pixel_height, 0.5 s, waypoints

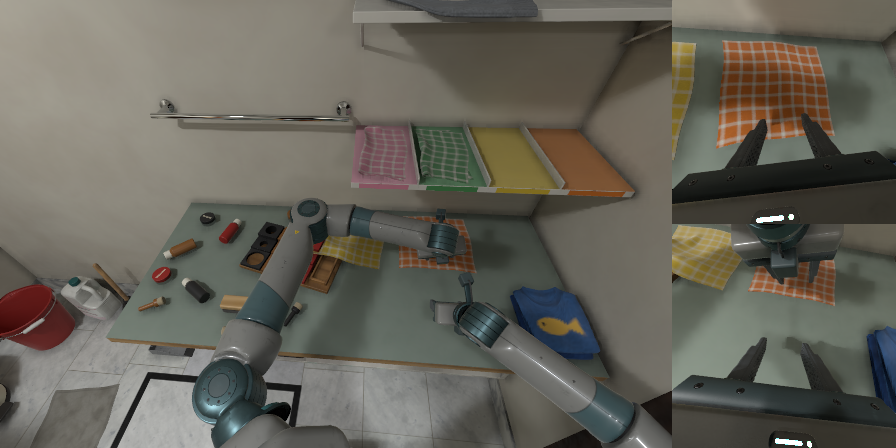R 286 772 448, 6 78 62, 100 0 -9, 64. L 313 786 638, 26 83 49, 96 -25 -8, 64. Base. Camera 834, -2 71 71, 100 3 0

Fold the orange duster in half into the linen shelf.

R438260033501500500501 L431220029502500519500
